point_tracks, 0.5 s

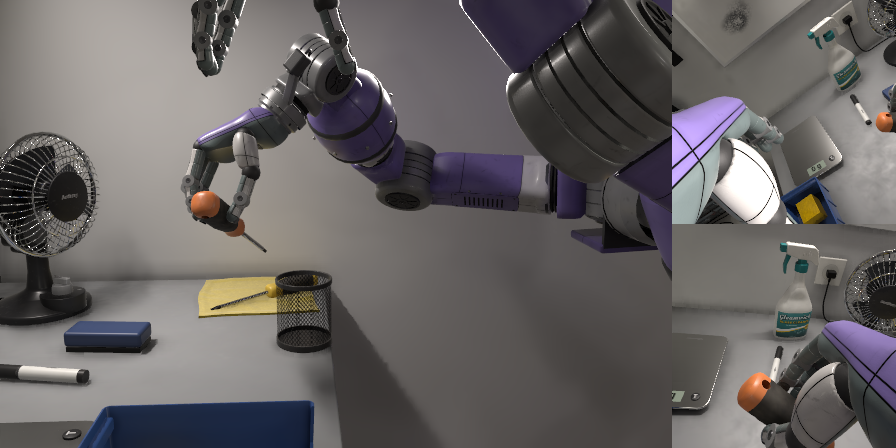R -144 -16 720, -11 97 -22, -97 -5 25, 27, tips 15 24 124, 21 66 126, 4 66 125, -12 64 122. L -50 -143 526, 0 98 21, 100 -1 5, 96, tips 15 12 123, 21 -106 124, 4 -106 125, -13 -107 122. Camera 354, 0 -98 -21
0: (229.5, 116.5, 0.746)
1: (232.7, 210.6, 0.714)
2: (196.8, 208.7, 0.726)
3: (0.015, 0.024, 0.124)
4: (0.021, 0.066, 0.126)
5: (0.004, 0.066, 0.125)
6: (-0.012, 0.064, 0.122)
10: (275.3, -89.4, 0.501)
11: (344.4, 59.6, 0.529)
12: (211.5, 59.4, 0.523)
13: (0.015, 0.012, 0.123)
14: (0.021, -0.106, 0.124)
15: (0.004, -0.106, 0.125)
16: (-0.013, -0.107, 0.122)

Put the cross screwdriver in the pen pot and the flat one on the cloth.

0: (263.3, 97.8, 0.792)
1: (241.3, 173.8, 0.736)
2: (219.8, 172.3, 0.749)
3: (0.015, 0.046, 0.118)
4: (0.020, 0.054, 0.122)
5: (0.005, 0.060, 0.123)
6: (-0.012, 0.060, 0.120)
10: (275.3, -89.5, 0.501)
11: (344.5, 59.6, 0.529)
12: (211.6, 59.4, 0.523)
